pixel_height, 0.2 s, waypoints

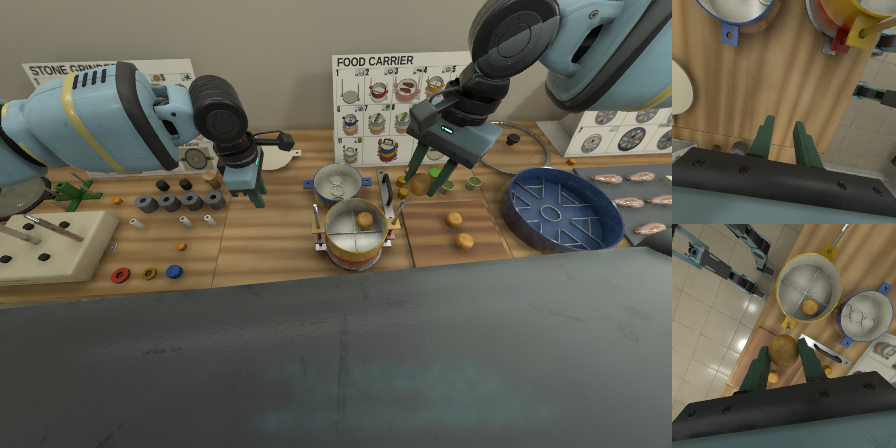R 154 310 265, -13 98 -14, -71 0 70, 38. L -172 410 306, 0 100 0, 5 0 -100, 27. Base. Head -6 60. Camera 557, 0 87 50, 100 0 0

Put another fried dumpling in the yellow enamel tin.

R407193246500499500499 L259195147501500499500 B499500500 E501500
